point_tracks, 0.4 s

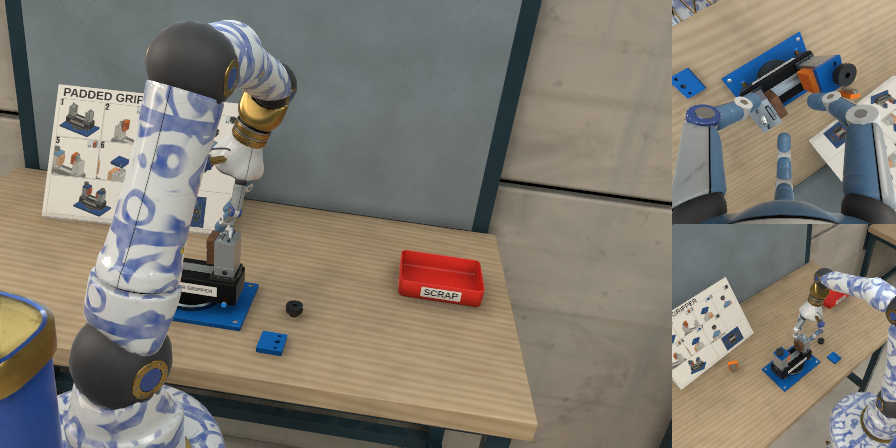R -210 -23 1122, -44 78 44, -39 -61 69, 59, tips 0 -38 147, 33 19 146, -32 19 146. Camera 706, 10 -89 -45
0: (240.3, 152.6, 1.068)
1: (220.2, 223.9, 1.094)
2: (208.1, 196.5, 1.149)
3: (0.000, -0.038, 0.147)
4: (0.033, 0.019, 0.146)
5: (-0.032, 0.019, 0.146)

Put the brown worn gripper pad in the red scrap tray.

0: (234.5, 167.0, 1.095)
1: (210.8, 235.0, 1.119)
2: (201.9, 207.2, 1.175)
3: (0.000, -0.037, 0.147)
